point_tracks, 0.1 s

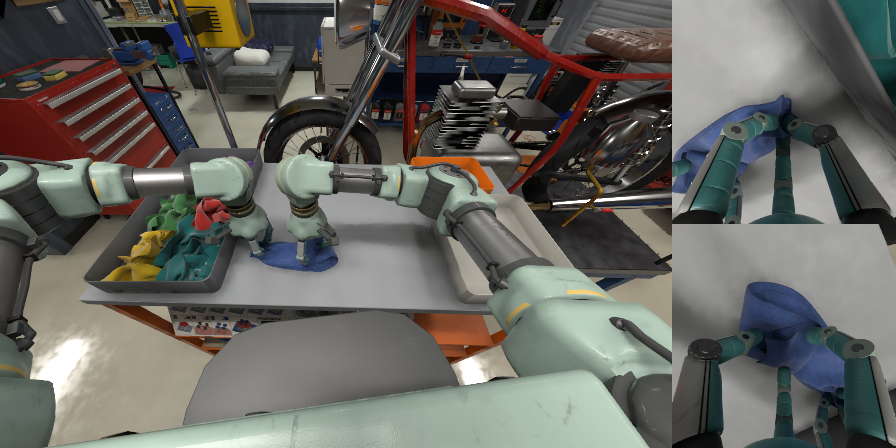R -68 64 606, 0 65 76, -97 19 -16, 56, tips 0 -36 147, 32 18 147, -31 18 147. L -213 61 625, 0 64 77, -97 -18 15, 3, tips 0 5 148, 10 -7 146, -9 -7 147. Base. Head -7 50. Camera 1420, 0 -64 -77
0: (305.4, 216.9, 0.514)
1: (323.7, 243.7, 0.612)
2: (295.8, 249.6, 0.600)
3: (0.000, -0.036, 0.147)
4: (0.032, 0.018, 0.147)
5: (-0.031, 0.018, 0.147)
10: (245.6, 216.3, 0.533)
11: (254.9, 244.1, 0.627)
12: (262.6, 245.7, 0.623)
13: (0.000, 0.005, 0.148)
14: (0.010, -0.007, 0.146)
15: (-0.009, -0.007, 0.147)
base: (0.000, 0.000, 0.000)
head: (-0.115, 0.868)

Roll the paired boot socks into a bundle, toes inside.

0: (304.9, 213.5, 0.506)
1: (323.5, 241.2, 0.603)
2: (295.3, 247.1, 0.591)
3: (0.000, -0.037, 0.146)
4: (0.031, 0.018, 0.147)
10: (245.7, 216.4, 0.533)
11: (251.6, 243.5, 0.628)
12: (265.9, 246.5, 0.622)
13: (0.000, -0.019, 0.132)
14: (-0.016, 0.009, 0.126)
15: (0.019, 0.011, 0.125)
